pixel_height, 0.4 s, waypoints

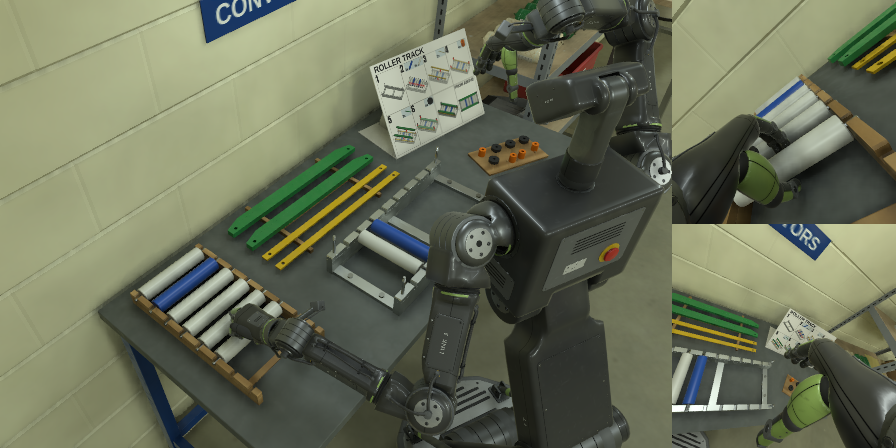R 334 634 1075, 0 100 0, -43 0 90, 96, tips 15 -12 123, 21 106 124, 4 106 125, -13 107 122, -28 104 102. L -200 1123 797, -28 93 23, 72 36 -60, 42, tips 15 -18 124, 24 -76 125, 6 -76 125, -10 -40 66, -21 -39 59. Base. Camera 1156, 0 70 72, 100 0 0

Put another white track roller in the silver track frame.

R495081522 L249330033500499500477t501490499i500507499m500507499r500500500l499499499 B500501500
